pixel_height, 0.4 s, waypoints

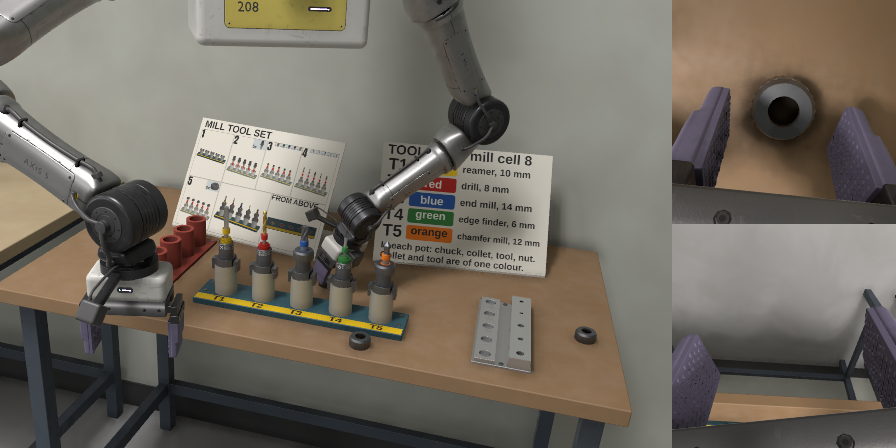R -230 496 781, 0 100 0, -100 0 -2, 94. L 32 697 1426, -29 91 29, 70 0 71, 64. Base. Camera 736, 2 38 93, 100 -6 0

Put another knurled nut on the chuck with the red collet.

R134339240 L331278020 B500500500
